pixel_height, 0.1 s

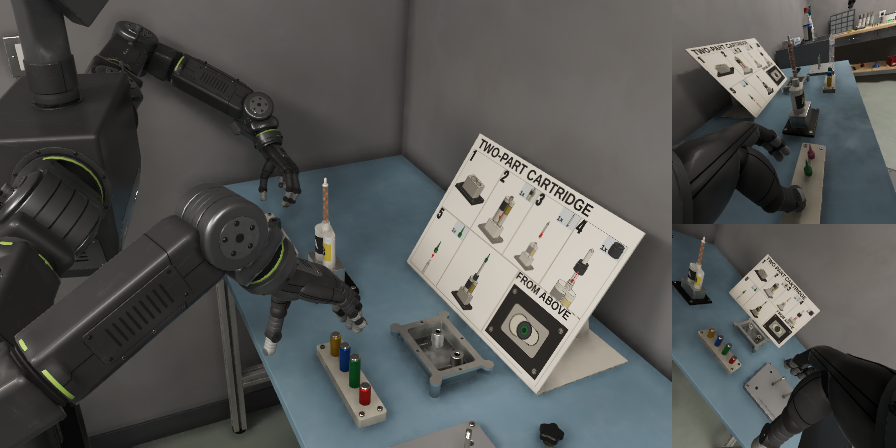R -32 489 601, 0 100 0, 85 0 53, 81, tips 13 -10 103, 18 89 104, 3 90 105, -11 90 102, -24 88 86. L -134 676 1279, -22 89 -40, -88 0 47, 43, tips 12 -12 104, 20 -67 105, 6 -67 105, -8 -33 55, -18 -33 50. Camera 772, 0 50 87, 100 0 0

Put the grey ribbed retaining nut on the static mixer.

R308330284t500500500 L273205075499499501502t500501500i500500500r500500500l500500500
